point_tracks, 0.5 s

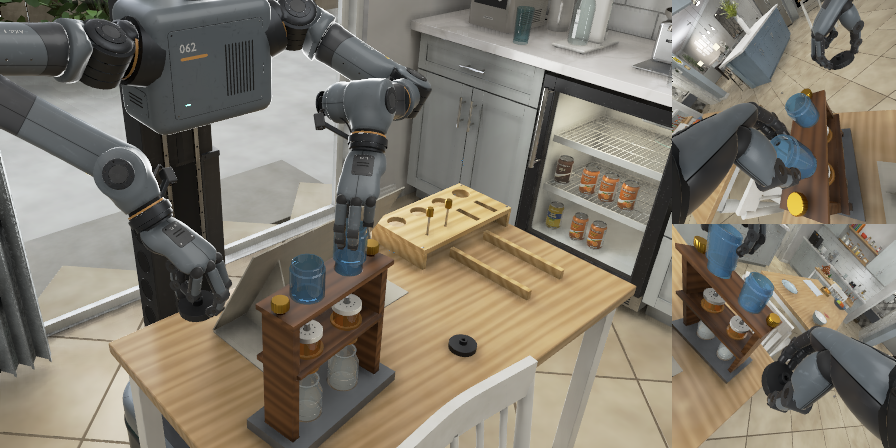R -210 113 1032, -3 86 50, 89 26 -38, 45, tips 17 14 124, 26 75 125, 6 77 125, -14 43 56. L 22 13 1127, -4 86 51, 14 -50 86, 46, tips 17 -15 123, 26 -77 124, 6 -78 124, -13 -42 56. Base. Camera 937, 3 -86 -51
0: (192.2, 229.7, 0.971)
1: (181.1, 290.6, 1.044)
2: (215.5, 303.3, 1.019)
3: (0.017, 0.014, 0.124)
4: (0.026, 0.075, 0.125)
5: (0.006, 0.077, 0.125)
6: (-0.014, 0.043, 0.056)
10: (351.8, 166.2, 1.066)
11: (350.7, 221.2, 1.155)
12: (345.9, 241.3, 1.099)
13: (0.017, -0.015, 0.123)
14: (0.026, -0.077, 0.124)
15: (0.006, -0.078, 0.124)
16: (-0.013, -0.042, 0.056)
base: (0.000, 0.000, 0.000)

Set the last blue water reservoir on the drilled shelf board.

0: (192.3, 229.6, 0.971)
1: (184.9, 291.9, 1.041)
2: (211.5, 301.6, 1.022)
3: (0.017, 0.031, 0.121)
4: (0.027, 0.066, 0.124)
5: (0.005, 0.067, 0.123)
6: (-0.013, 0.043, 0.057)
10: (351.3, 172.9, 1.073)
11: (349.6, 229.2, 1.156)
12: (345.8, 244.9, 1.112)
13: (0.017, -0.030, 0.121)
14: (0.026, -0.069, 0.123)
15: (0.006, -0.070, 0.122)
16: (-0.014, -0.043, 0.056)
